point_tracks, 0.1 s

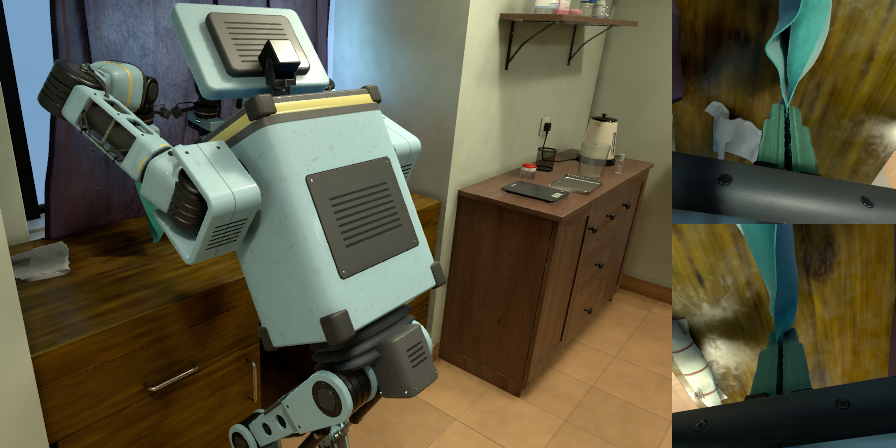R -388 -203 1540, -16 87 46, -71 -42 56, 2. L -524 -157 1406, -16 87 46, 71 43 -56, 3. Base. Camera 1399, 4 -93 -36
0: (204.7, 114.5, 1.484)
1: (205.2, 155.3, 1.534)
2: (200.9, 152.7, 1.546)
10: (139.3, 121.5, 1.350)
11: (142.0, 166.1, 1.400)
12: (137.8, 163.0, 1.412)
base: (0.000, 0.000, 0.000)

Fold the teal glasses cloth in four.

0: (204.6, 114.5, 1.484)
1: (205.0, 155.2, 1.534)
2: (201.1, 152.8, 1.545)
10: (137.3, 121.8, 1.346)
11: (140.3, 166.6, 1.395)
12: (135.6, 163.2, 1.409)
